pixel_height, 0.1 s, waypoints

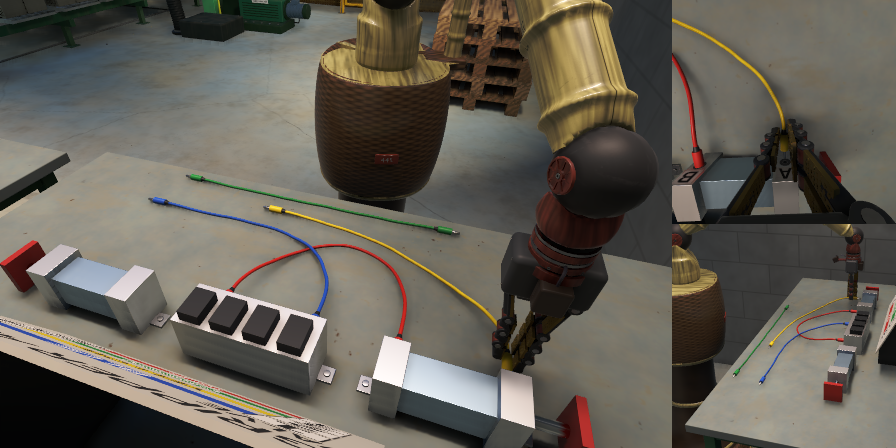R 243 463 308, 0 100 1, 95 0 -31, 12. Camera 518, 1 63 78, 100 -2 0

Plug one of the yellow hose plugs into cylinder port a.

R509349055500499500488
